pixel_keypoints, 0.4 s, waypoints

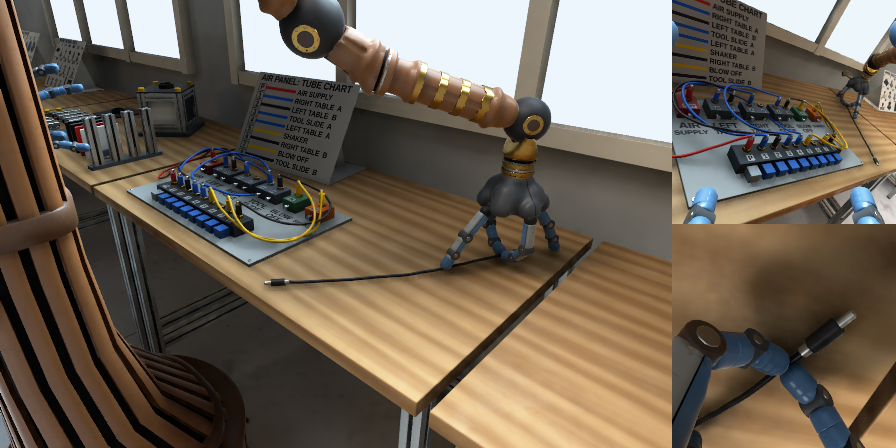R 345 66 977, 0 90 44, 30 42 -86, 0, tips 0 -8 165, 126 0 172, 0 10 165, -132 0 169. L -661 -279 1168, 98 -10 17, 5 -71 -70, 195, tips 0 110 179, 110 0 179, 0 -109 179, -109 0 179. Camera 505, 0 -90 -44

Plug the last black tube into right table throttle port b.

R677446484664524485671531485t500506496i495500503m500491494r507500504 L180335500217269500248384500t500501500i500500500m500500500r499500500
